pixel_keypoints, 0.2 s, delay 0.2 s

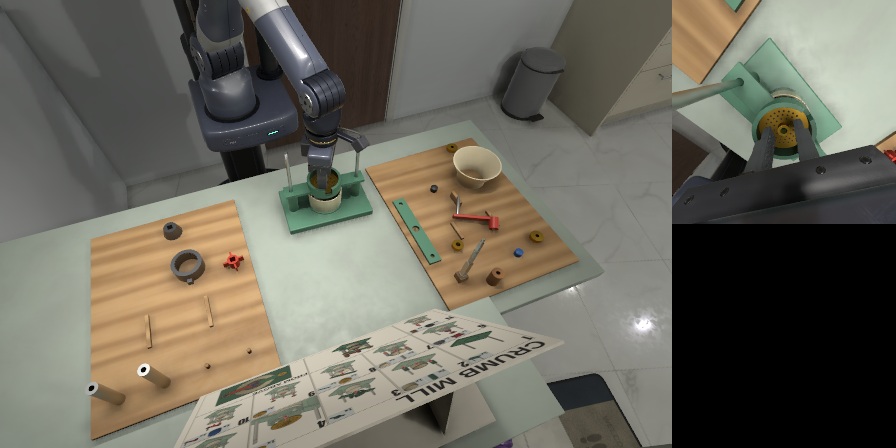R -28 -107 858, -1 58 81, -13 81 -58, 28. Base. Camera 1582, 0 -58 -82

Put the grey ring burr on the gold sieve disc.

R485356471489405478484432472 B500500500
